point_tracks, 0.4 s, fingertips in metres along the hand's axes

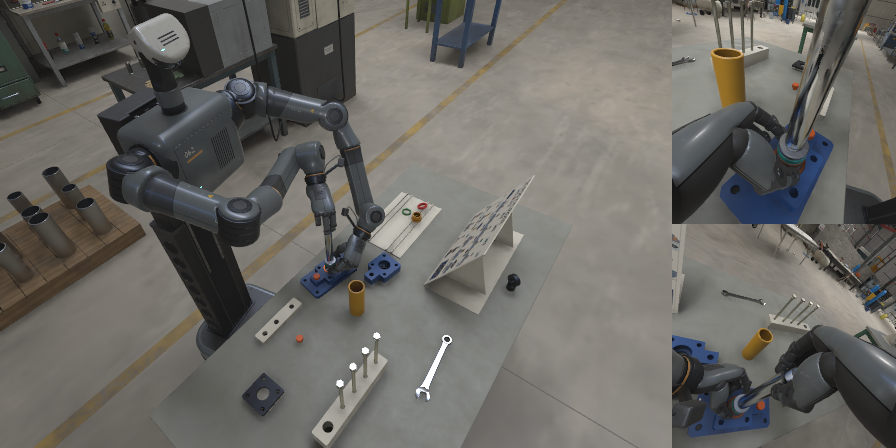R -24 3 1156, 4 72 69, 22 67 -71, 15, tips 17 32 123, 25 62 125, 6 64 125, -14 42 57. L -11 142 1292, -66 52 55, -7 -77 64, 19, tips 17 -22 123, 26 -70 125, 6 -45 63, -14 -43 56. Base. Camera 1839, -6 -71 -70
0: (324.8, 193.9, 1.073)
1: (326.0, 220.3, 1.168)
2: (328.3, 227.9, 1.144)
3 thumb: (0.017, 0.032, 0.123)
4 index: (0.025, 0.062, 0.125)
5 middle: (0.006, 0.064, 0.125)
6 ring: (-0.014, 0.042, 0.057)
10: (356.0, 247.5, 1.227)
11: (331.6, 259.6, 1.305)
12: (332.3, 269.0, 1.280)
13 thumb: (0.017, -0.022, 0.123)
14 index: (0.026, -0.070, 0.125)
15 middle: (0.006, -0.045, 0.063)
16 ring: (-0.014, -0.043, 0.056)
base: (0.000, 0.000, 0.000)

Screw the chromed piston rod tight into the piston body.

0: (324.5, 193.9, 1.073)
1: (325.6, 219.8, 1.170)
2: (328.2, 228.3, 1.142)
3 thumb: (0.017, 0.029, 0.124)
4 index: (0.025, 0.065, 0.125)
5 middle: (0.006, 0.066, 0.125)
6 ring: (-0.013, 0.042, 0.057)
10: (355.9, 247.5, 1.227)
11: (331.6, 261.4, 1.300)
12: (332.1, 267.1, 1.285)
13 thumb: (0.022, -0.044, 0.117)
14 index: (0.024, -0.047, 0.118)
16 ring: (-0.013, -0.043, 0.056)
